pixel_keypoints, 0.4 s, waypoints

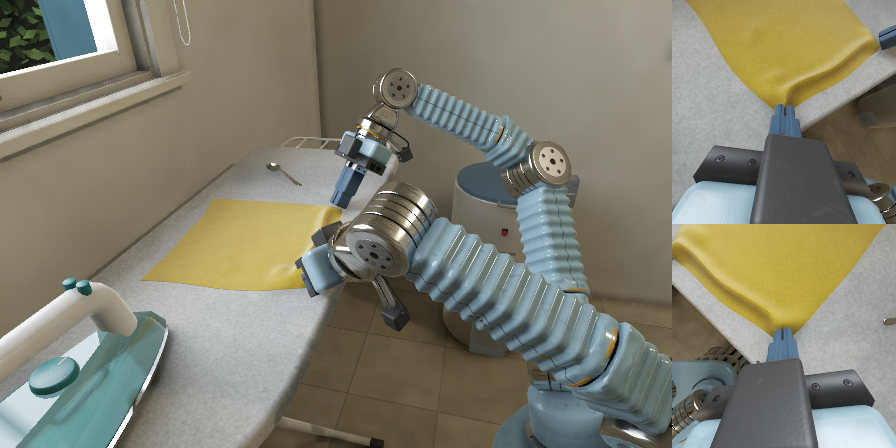R 8 -45 862, -44 89 11, -58 -38 72, 1. L -31 77 646, -39 32 86, 82 -31 48, 2. Camera 1279, -4 -87 -49

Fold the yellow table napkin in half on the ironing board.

R530377501507468499499461503 L511549504485578504469589501
